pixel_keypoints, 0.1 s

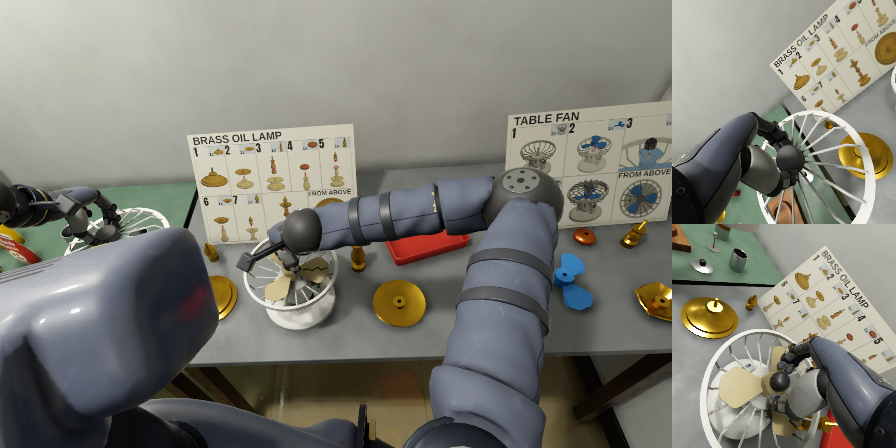R -99 80 807, 9 65 75, -52 -62 59, 36, tips 14 21 124, 24 72 125, 7 73 125, -10 40 61, -22 40 53. L -446 16 736, 9 64 76, -8 76 -64, 32, tips 15 -21 124, 24 -69 126, 6 -68 125, -10 -43 56, -22 -42 51. Camera 820, -8 -64 -76

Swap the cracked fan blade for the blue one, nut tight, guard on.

R441500500453573496452537505t500500500i500500500m500500500r500500502l501499505 L232444500266522507274499494t503465488i497520494m500516494r500500501l500500500
